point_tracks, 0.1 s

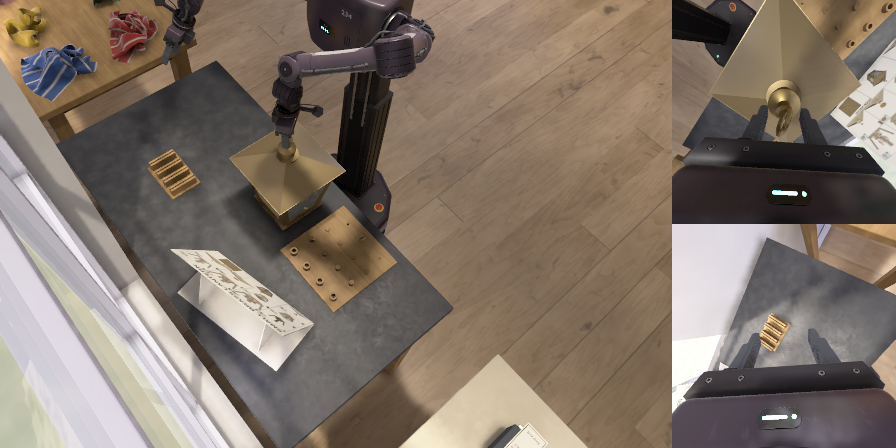R -531 -542 1767, -49 57 66, 21 -66 72, 69. L -145 -261 1675, -7 48 88, -23 85 -48, 46. Base. Camera 1725, 7 -47 -88
0: (180.8, 23.8, 1.688)
1: (163.3, 60.1, 1.736)
2: (175.2, 48.0, 1.799)
10: (286.9, 111.3, 1.570)
11: (284.3, 145.5, 1.659)
12: (290.1, 128.8, 1.691)
base: (0.000, 0.000, 0.000)

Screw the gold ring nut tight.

0: (180.4, 24.0, 1.689)
1: (163.0, 60.3, 1.736)
2: (174.9, 48.2, 1.800)
10: (286.3, 111.3, 1.570)
11: (289.3, 147.2, 1.658)
12: (284.0, 126.9, 1.693)
base: (0.000, 0.000, -0.001)
